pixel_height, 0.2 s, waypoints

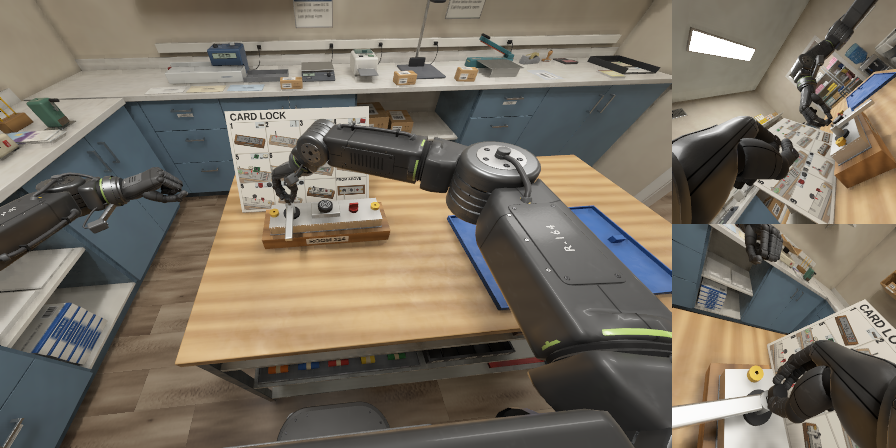R -124 406 459, -4 100 -2, -82 -2 57, 15, tips 13 25 104, 20 51 105, 5 54 105, -8 36 47, -18 35 43. L -364 380 434, 59 73 34, -67 68 -30, 0, tips 29 -54 85, 17 -35 54, 4 -34 54, -8 -32 49, -19 -32 46. Base. Head -5 48. Camera 550, 0 75 67, 100 0 0

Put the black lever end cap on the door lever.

R287196142500500500485t500510497i499496499m500494498r500500500l500500500 L186194170500500500500t500499500i500500500m500500500r500500501l500501500 B500500500
